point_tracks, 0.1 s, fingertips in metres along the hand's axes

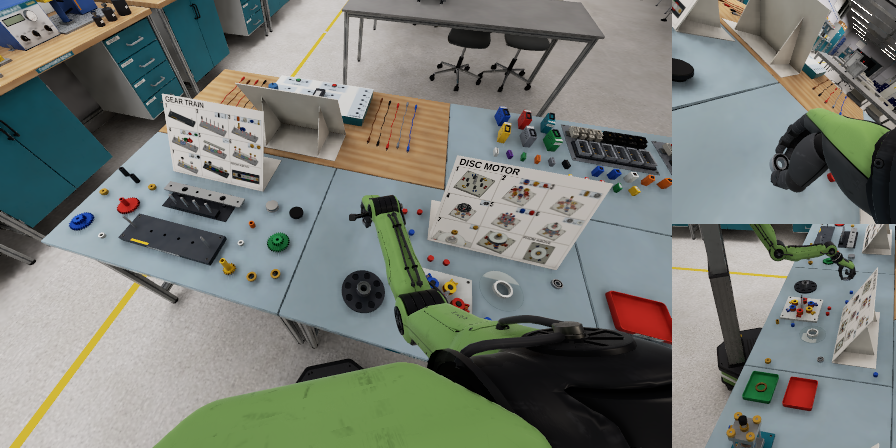R 107 -17 892, 0 56 83, -4 -83 56, 24, tips 15 24 124, 24 63 125, 6 64 125, -10 41 57. Base. Head -10 56. Camera 795, 0 -56 -83
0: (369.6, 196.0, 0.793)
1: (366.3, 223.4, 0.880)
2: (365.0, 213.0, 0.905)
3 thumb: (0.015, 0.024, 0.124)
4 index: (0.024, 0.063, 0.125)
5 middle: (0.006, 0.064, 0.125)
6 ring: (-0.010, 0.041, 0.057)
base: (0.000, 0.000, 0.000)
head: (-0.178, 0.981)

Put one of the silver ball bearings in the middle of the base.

0: (370.2, 192.7, 0.781)
1: (366.6, 219.2, 0.872)
2: (365.6, 212.2, 0.888)
3 thumb: (0.017, 0.045, 0.119)
4 index: (0.023, 0.053, 0.122)
5 middle: (0.006, 0.053, 0.121)
